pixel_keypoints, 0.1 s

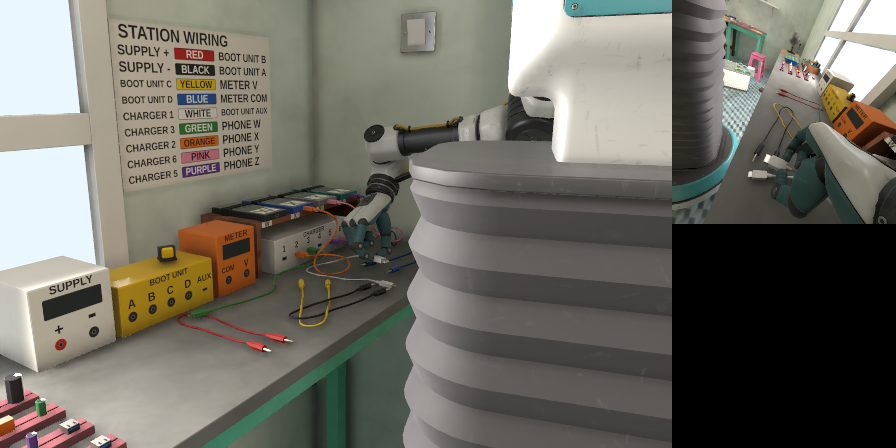R 73 73 1074, 12 99 -5, -72 5 -69, 4, tips 19 32 106, 18 59 109, 7 44 65, -10 42 58, -22 41 53. Base. Camera 361, 0 -97 -23

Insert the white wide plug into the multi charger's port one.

R512464488518557483511558490t499504497i501494497m500500499r500500500l500500500 B500500500
